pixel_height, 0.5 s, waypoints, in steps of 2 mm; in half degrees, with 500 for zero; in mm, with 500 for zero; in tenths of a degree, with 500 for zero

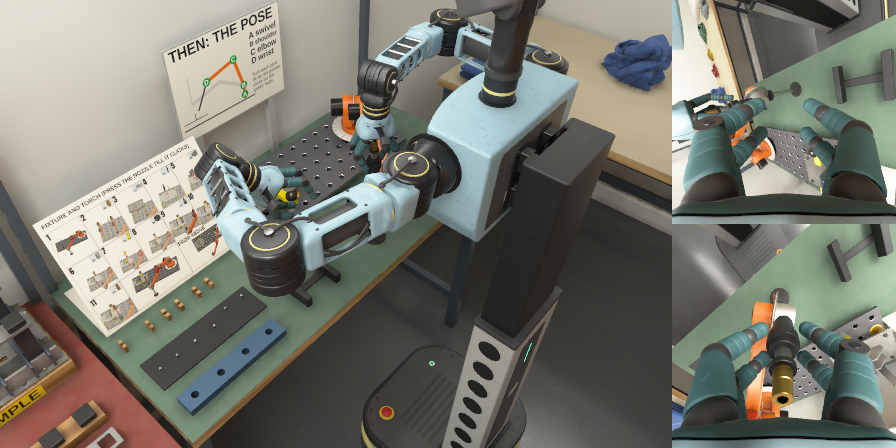R 83 869 1086, 0 100 0, -98 0 -22, 30, tips 18 -23 131, 19 23 131, -19 23 131, -19 -23 131. L -81 857 938, 69 67 28, -60 74 -31, 38, tips 18 27 131, 19 -27 131, -19 -27 131, -19 27 131. Base. Camera 1987, 0 70 71, 100 1 0

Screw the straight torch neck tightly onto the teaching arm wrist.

R373160559500484500494t500505500i500495500m500496500r500505500 L300199565500500500501t500500500i500500500m500500500r500499500
